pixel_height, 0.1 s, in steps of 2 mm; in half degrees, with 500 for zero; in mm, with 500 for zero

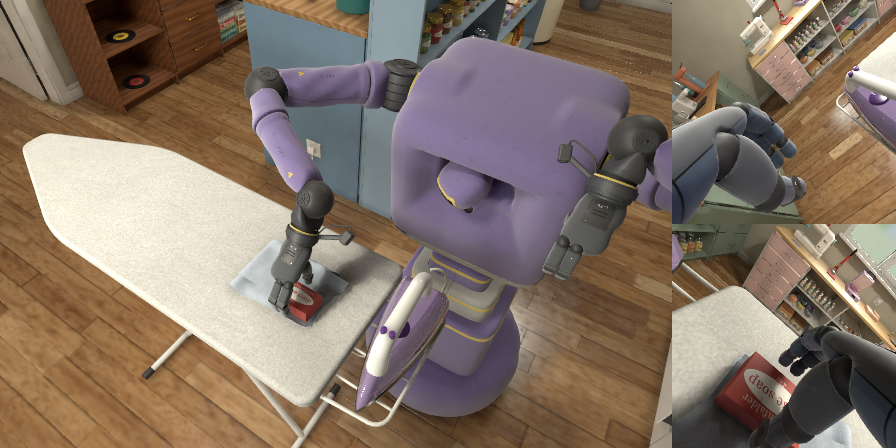R -80 791 533, 0 100 0, -57 0 -82, 70, tips 17 -2 106, 26 83 107, 7 83 107. L 347 574 446, 0 100 0, 55 0 83, 21, tips 17 -22 106, 26 -58 106, 7 -58 106. Camera 1713, 0 74 67, 100 0 0

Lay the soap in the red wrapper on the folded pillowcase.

R291278482500500500503t500496499i500503500m500504500 L558260569500500500499t500500500
